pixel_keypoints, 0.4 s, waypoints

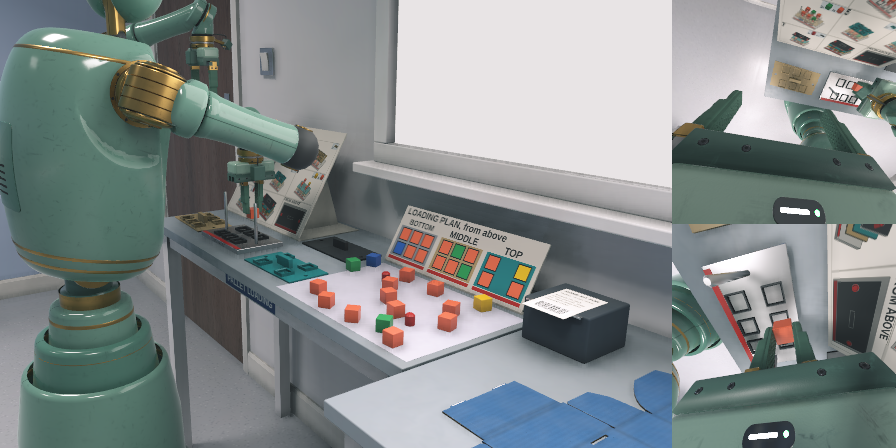R -214 -41 1596, 0 97 24, 81 -14 57, 24. L -369 -370 1759, 0 97 25, 56 21 -80, 110. Base. Camera 441, 0 -97 -25

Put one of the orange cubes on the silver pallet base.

R412405504407476506420473503 L367237500 B500500500
